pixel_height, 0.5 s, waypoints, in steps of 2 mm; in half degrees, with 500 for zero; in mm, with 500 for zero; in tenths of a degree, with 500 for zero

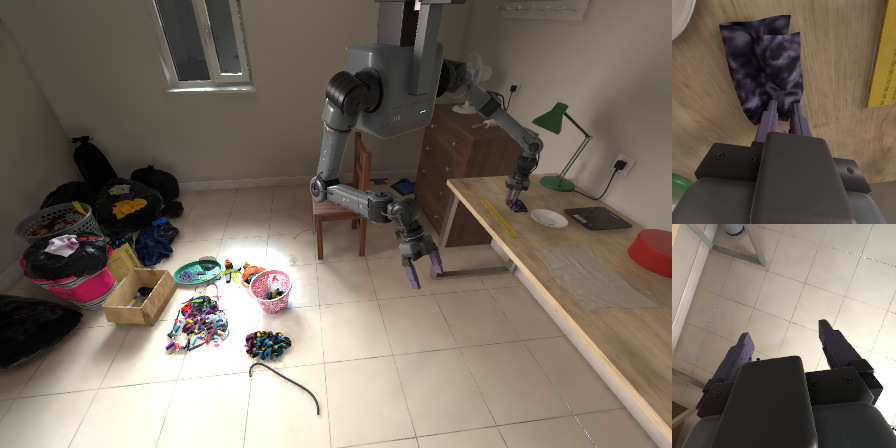R 270 644 596, 34 82 -46, -80 0 -59, 94. L 900 794 1268, 0 100 0, -93 0 37, 21. Base. Camera 1607, 0 60 80, 100 0 0

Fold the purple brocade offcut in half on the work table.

R426276482 L511199407500500500485 B500500500
